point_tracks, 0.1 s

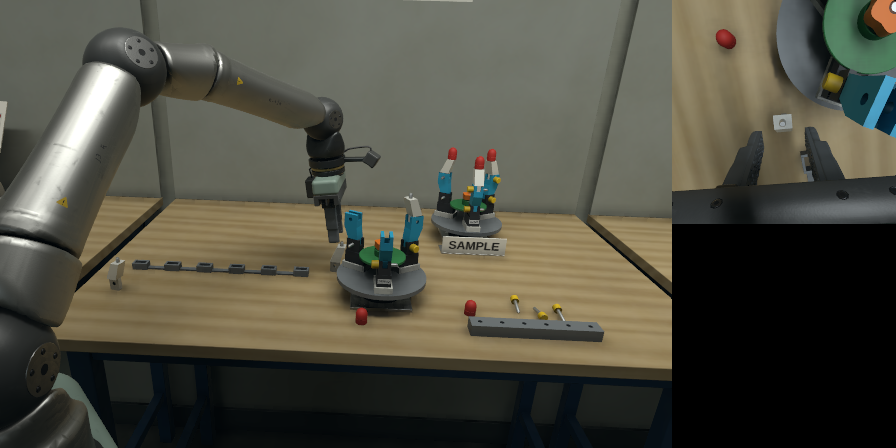R -1 15 985, 11 93 35, -15 36 -92, 40. Base. Camera 465, 3 -93 -37
0: (327.7, 172.2, 0.944)
1: (336.8, 225.1, 1.013)
2: (332.4, 236.5, 0.958)
base: (0.000, 0.000, 0.000)

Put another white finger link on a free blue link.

0: (329.5, 182.4, 0.951)
1: (338.4, 234.2, 1.020)
2: (334.3, 246.1, 0.965)
